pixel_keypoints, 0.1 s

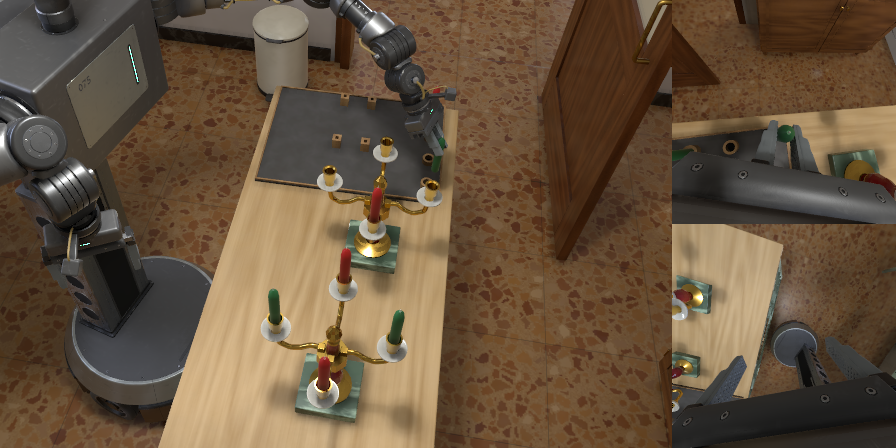R -398 78 1134, -4 61 79, -94 25 -24, 110. L 258 -190 1671, 48 72 51, -44 70 -56, 18. Base. Camera 2200, 4 -61 -79

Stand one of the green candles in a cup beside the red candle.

R246504500303554500225584500 L589322466607387470610376467 B500500500
